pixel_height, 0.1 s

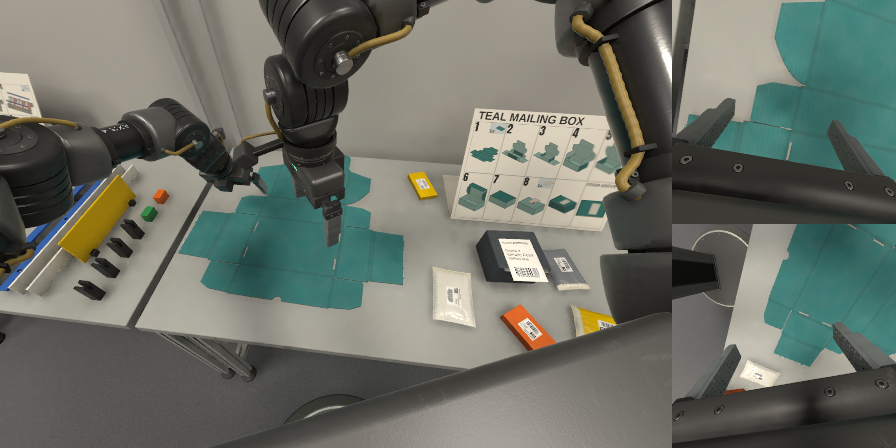R -35 361 305, -1 100 -2, -47 2 88, 110. L -257 554 562, 10 91 40, 99 -4 -15, 110. Head -14 52. Camera 651, 0 79 61, 100 0 0

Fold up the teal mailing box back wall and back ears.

R326208250500551500500 L242186096 E500500
